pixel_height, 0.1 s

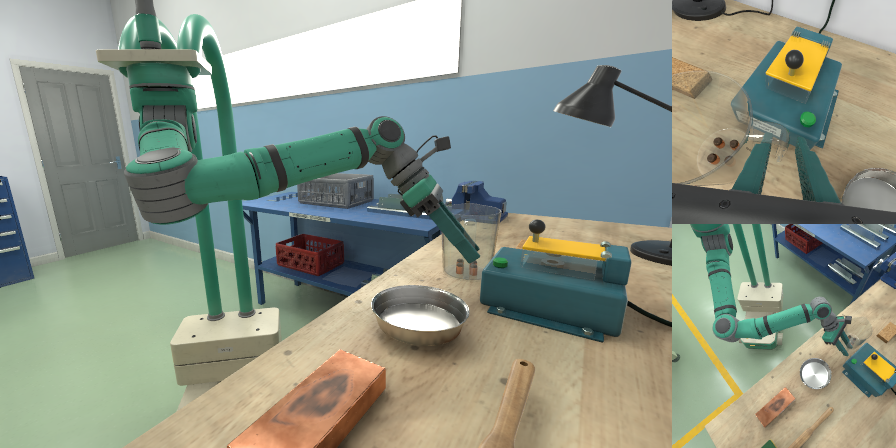R 251 218 617, 60 77 -22, -35 0 -94, 34. Camera 302, -1 24 97, 100 3 0

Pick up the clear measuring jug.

R471252080500500499500
